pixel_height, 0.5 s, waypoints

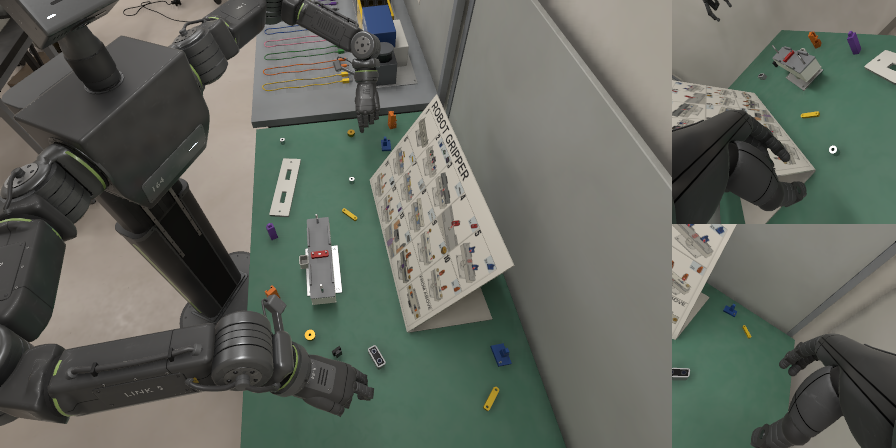R -40 620 122, 0 100 0, 98 0 -18, 66, tips 13 0 104, 20 78 106, 5 79 105, -8 34 55, -18 33 50. L 25 747 837, -1 100 -1, 1 1 100, 15, tips 13 -20 105, 13 -58 105, 5 -37 63, -8 -33 56, -18 -33 51. Base. Camera 912, -5 83 56, 100 7 0

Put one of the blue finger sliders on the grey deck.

R336385292500500500499t500500500i500500500m500500500r500501500l500500500 L387127079501499499501t500500500i500500500m500500499r500500500l500500500 B500500500
